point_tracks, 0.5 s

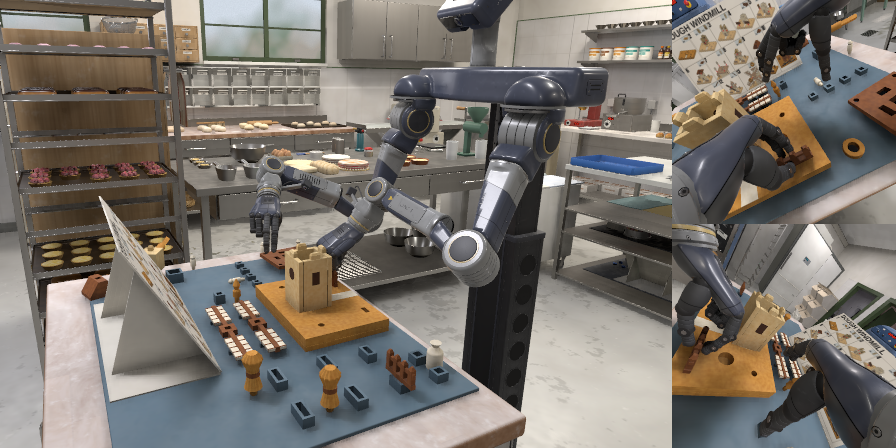R -161 59 1293, 0 100 -3, 5 -3 -100, 96, tips 15 -12 123, 23 106 124, 6 106 125, -10 40 66, -21 39 60. L -18 116 1289, -11 87 49, 89 -13 44, 11, tips 15 -33 124, 24 -59 125, 7 -59 125, -10 -43 56, -22 -41 51. Base. Camera 1448, 1 -96 -28
0: (271.5, 199.2, 1.296)
1: (273.0, 246.0, 1.350)
2: (269.5, 246.9, 1.235)
3: (0.015, -0.012, 0.123)
4: (0.023, 0.106, 0.124)
5: (0.006, 0.106, 0.125)
6: (-0.010, 0.040, 0.066)
7: (-0.021, 0.039, 0.060)
10: (333.0, 228.1, 1.231)
11: (333.2, 268.0, 1.296)
12: (322.1, 270.1, 1.282)
13: (0.015, -0.033, 0.124)
14: (0.024, -0.059, 0.125)
15: (0.007, -0.059, 0.125)
16: (-0.010, -0.043, 0.056)
17: (-0.022, -0.041, 0.051)
base: (0.000, 0.000, 0.000)

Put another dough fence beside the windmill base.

0: (271.4, 199.1, 1.296)
1: (273.0, 246.0, 1.351)
2: (269.5, 246.8, 1.235)
6: (-0.010, 0.041, 0.066)
10: (333.0, 228.0, 1.231)
11: (335.0, 267.5, 1.298)
12: (320.1, 270.3, 1.280)
13: (0.015, -0.028, 0.124)
14: (0.024, -0.065, 0.125)
15: (0.007, -0.066, 0.125)
16: (-0.010, -0.041, 0.063)
17: (-0.022, -0.040, 0.058)
